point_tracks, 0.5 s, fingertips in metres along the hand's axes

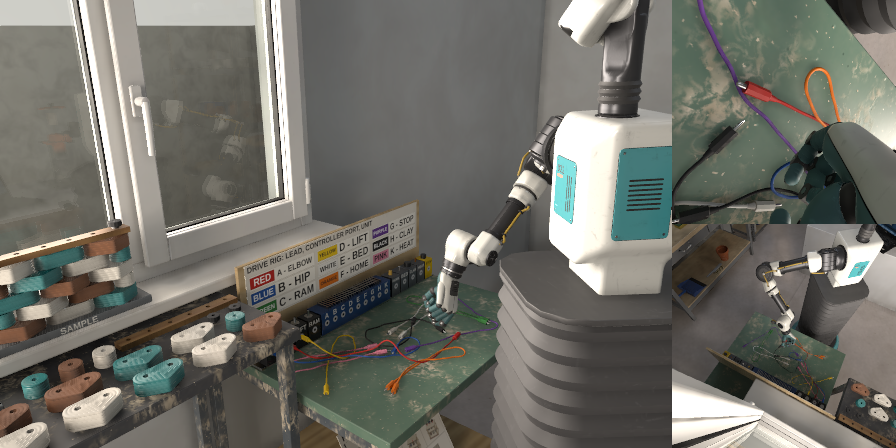R 253 251 1533, -63 55 55, 26 82 -52, 11, tips 17 28 106, 17 66 108, 7 43 74, -10 41 66, -21 39 59. Base. Camera 783, -4 -95 -30
0: (458.1, 292.3, 1.467)
1: (423.6, 307.8, 1.541)
2: (427.5, 318.0, 1.525)
3 thumb: (0.017, 0.028, 0.106)
4 index: (0.017, 0.066, 0.108)
5 middle: (0.007, 0.043, 0.074)
6 ring: (-0.010, 0.041, 0.066)
7 little: (-0.021, 0.039, 0.059)
base: (0.000, 0.000, 0.000)

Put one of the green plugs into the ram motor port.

0: (471.5, 292.8, 1.459)
1: (442.7, 314.6, 1.536)
2: (448.8, 324.0, 1.519)
3 thumb: (0.017, 0.028, 0.107)
4 index: (0.018, 0.067, 0.107)
7 little: (-0.021, 0.039, 0.060)
